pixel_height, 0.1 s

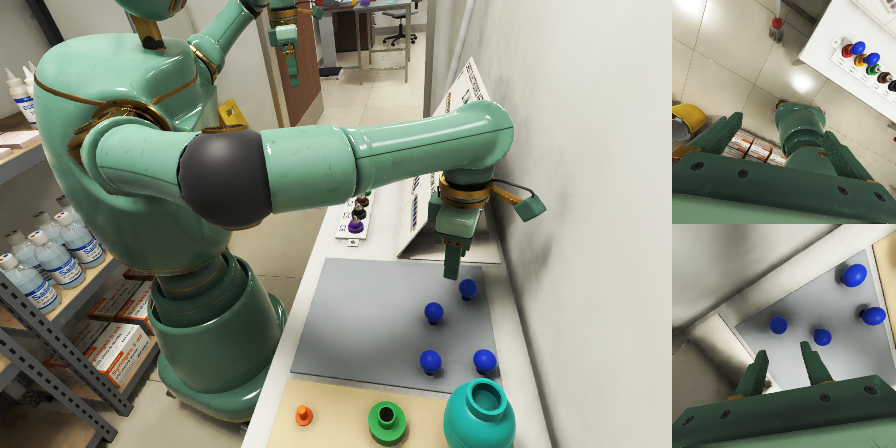R 146 403 405, 0 100 0, -46 0 -89, 45. L -137 240 972, 0 100 0, 10 0 -99, 110. Camera 489, -7 61 79, 99 11 0

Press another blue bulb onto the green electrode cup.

R470267075500501499500 L293075249500500500500
